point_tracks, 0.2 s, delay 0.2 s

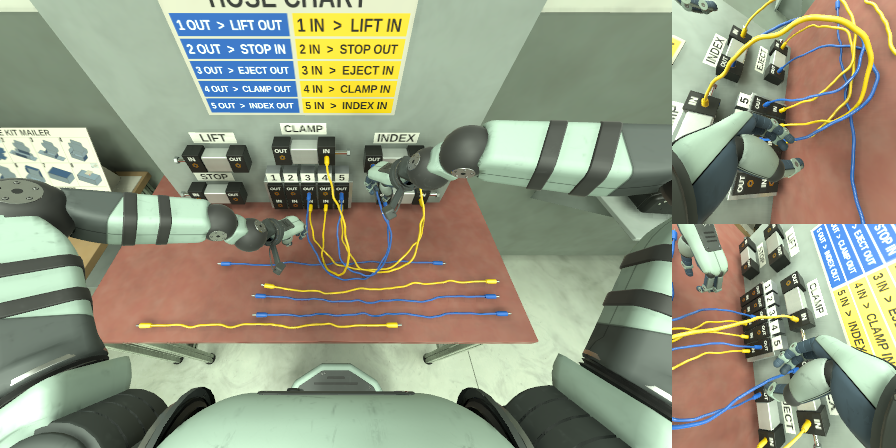R 105 -73 592, 11 43 90, -61 -68 40, 21, tips 13 23 105, 20 56 105, 5 56 105, -8 34 55. L -119 43 694, -10 41 91, -71 61 -35, 21, tips 13 -23 105, 20 -56 105, 5 -56 105, -8 -34 56. Base. Head 0 54. Camera 1546, 0 -58 -81
0: (380.7, 160.6, 0.484)
1: (383.8, 198.3, 0.584)
2: (372.3, 187.8, 0.600)
3: (0.013, 0.023, 0.105)
4: (0.020, 0.056, 0.105)
5: (0.005, 0.056, 0.105)
6: (-0.008, 0.034, 0.055)
10: (290.6, 220.6, 0.585)
11: (288.1, 242.7, 0.687)
12: (299.0, 233.6, 0.701)
13: (0.013, -0.023, 0.105)
14: (0.020, -0.056, 0.105)
15: (0.005, -0.056, 0.105)
16: (-0.008, -0.034, 0.056)
base: (0.000, 0.000, 0.000)
head: (0.002, 0.947)

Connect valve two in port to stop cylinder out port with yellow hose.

0: (419.5, 183.2, 0.510)
1: (415.5, 218.3, 0.605)
2: (405.5, 206.5, 0.625)
3: (0.013, 0.022, 0.104)
6: (-0.008, 0.034, 0.056)
10: (283.2, 227.7, 0.585)
11: (282.2, 251.4, 0.683)
12: (291.9, 240.7, 0.700)
13: (0.012, -0.023, 0.105)
15: (0.006, -0.056, 0.105)
